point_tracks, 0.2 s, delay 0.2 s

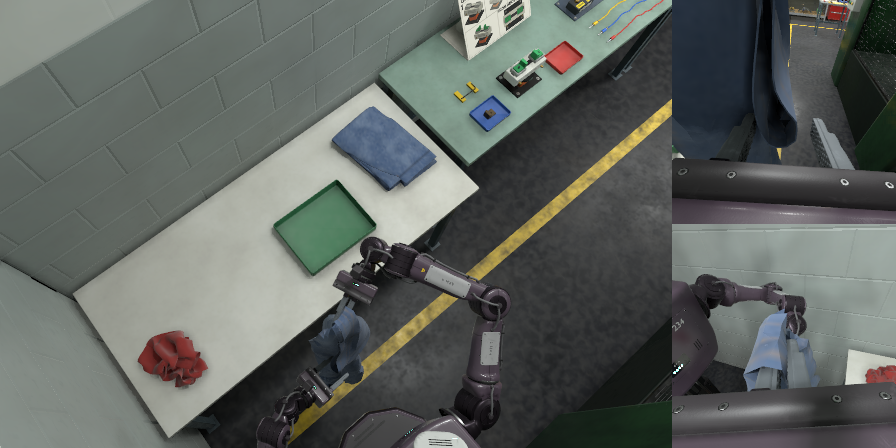R 9 255 1503, -45 89 5, -88 -45 17, 6. L 5 445 1731, 70 -45 55, 66 70 -27, 58. Base. Camera 2206, 1 -36 -93
0: (358.7, 278.3, 1.497)
1: (342.8, 320.4, 1.501)
2: (334.2, 315.8, 1.505)
10: (308.1, 391.2, 1.665)
11: (344.8, 377.1, 1.720)
12: (328.2, 357.6, 1.741)
base: (0.000, 0.000, 0.000)

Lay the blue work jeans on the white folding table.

0: (359.1, 278.2, 1.496)
1: (343.1, 320.4, 1.499)
2: (334.8, 315.9, 1.503)
10: (312.1, 388.4, 1.672)
11: (348.5, 374.3, 1.728)
12: (332.0, 355.1, 1.749)
